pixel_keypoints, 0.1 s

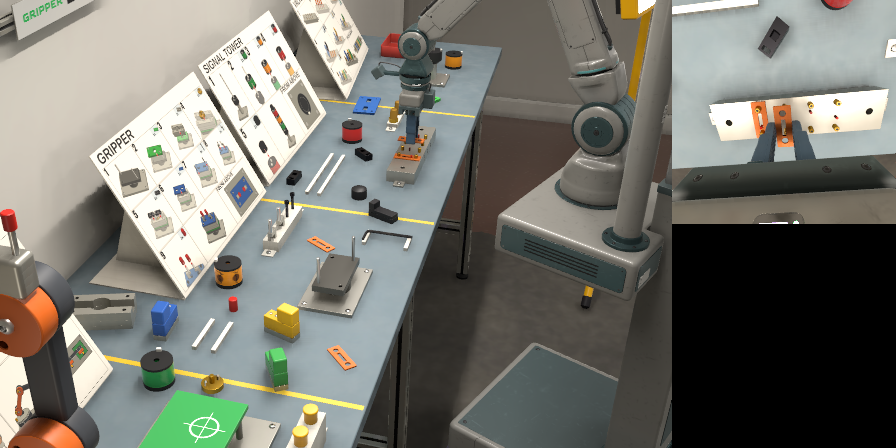R 175 -202 2001, 0 87 50, 28 -48 83, 21. Base. Camera 899, 0 -86 -50

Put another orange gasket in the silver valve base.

R577299502574375507575370498 B500500500
